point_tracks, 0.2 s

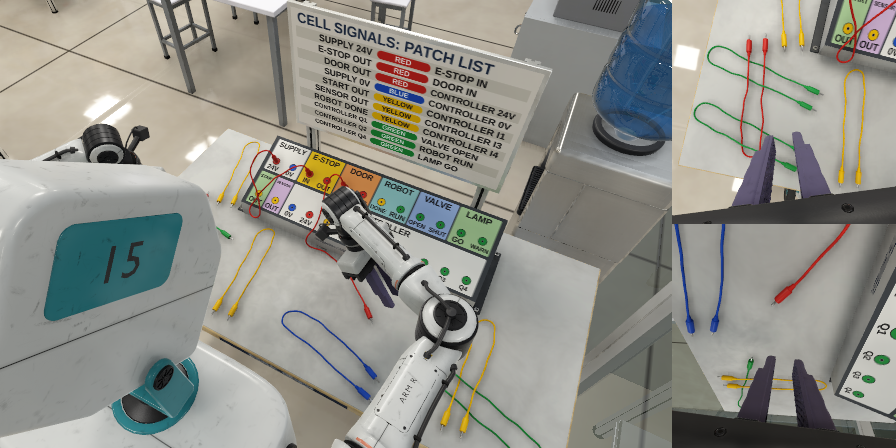R 123 159 980, 43 75 50, 56 -66 50, 23. L -399 -22 1036, 9 47 88, 99 5 -13, 23. Base. Camera 981, 0 -62 -79
0: (369.2, 256.6, 0.920)
1: (385.8, 302.8, 0.969)
2: (395.6, 288.1, 0.991)
10: (139.1, 185.7, 0.930)
11: (172.4, 214.0, 1.033)
12: (154.8, 213.2, 1.039)
base: (0.000, 0.000, 0.000)

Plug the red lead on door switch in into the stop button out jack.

0: (366.4, 250.4, 0.941)
1: (376.8, 299.0, 0.986)
2: (390.2, 287.3, 1.004)
10: (126.5, 186.2, 0.930)
11: (160.6, 215.5, 1.031)
12: (143.0, 214.6, 1.037)
